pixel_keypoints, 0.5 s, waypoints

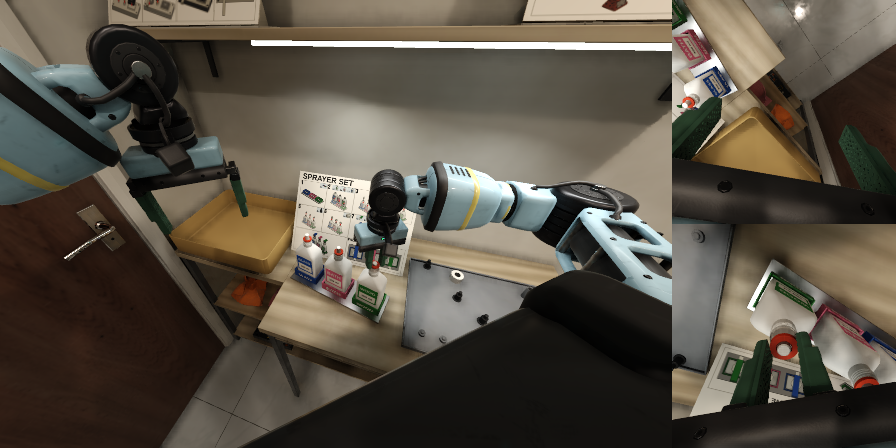R 100 97 572, 0 77 64, -97 16 -19, 24. L -219 -13 378, 0 76 65, -93 24 -28, 110. Base. Camera 639, 0 -76 -65

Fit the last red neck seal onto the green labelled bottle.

R544508510544558507531562510 L338384502326502501410476501 B500500500
